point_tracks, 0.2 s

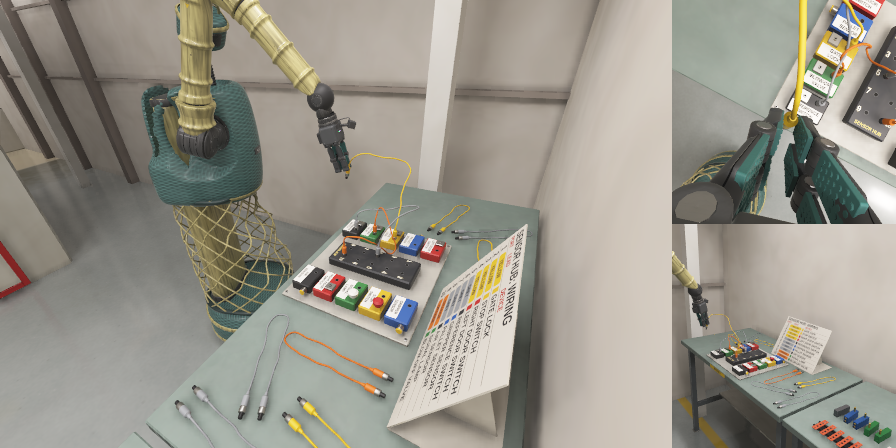R 22 -204 1091, 31 84 45, -31 54 -79, 14. Base. Camera 1510, -5 -85 -52
0: (330.6, 131.1, 1.037)
1: (342.7, 162.7, 1.104)
2: (339.9, 166.4, 1.078)
base: (0.000, 0.000, 0.000)

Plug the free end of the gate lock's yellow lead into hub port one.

0: (335.3, 123.2, 0.983)
1: (346.5, 157.5, 1.048)
2: (345.2, 159.7, 1.032)
